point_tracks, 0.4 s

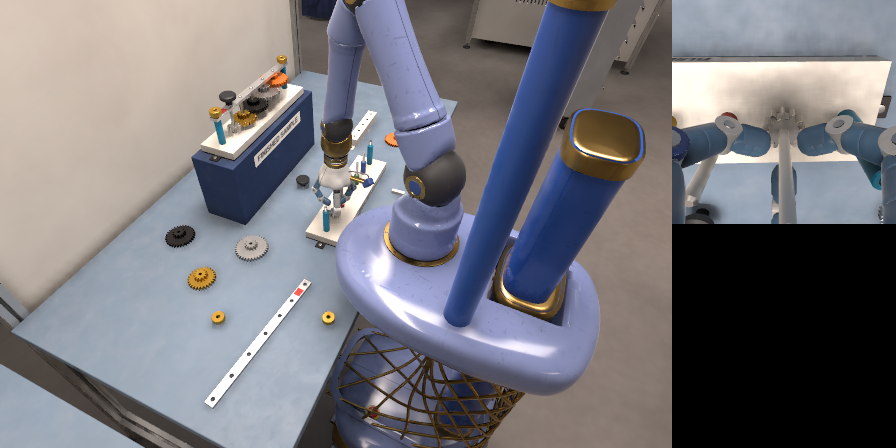R -4 -47 1111, -2 71 70, -81 40 -43, 22, tips 0 -19 132, 17 9 132, -17 10 133. Base. Camera 822, 0 -70 -71
0: (334.5, 170.5, 1.027)
1: (339.8, 202.8, 1.120)
2: (327.4, 208.6, 1.102)
3: (0.000, -0.019, 0.132)
4: (0.017, 0.009, 0.132)
5: (-0.017, 0.010, 0.133)
base: (0.000, 0.000, 0.000)

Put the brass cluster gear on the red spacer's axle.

0: (333.4, 152.0, 0.983)
1: (342.6, 185.5, 1.081)
2: (322.2, 194.6, 1.053)
3: (0.000, -0.031, 0.134)
4: (0.026, 0.015, 0.132)
5: (-0.026, 0.015, 0.133)
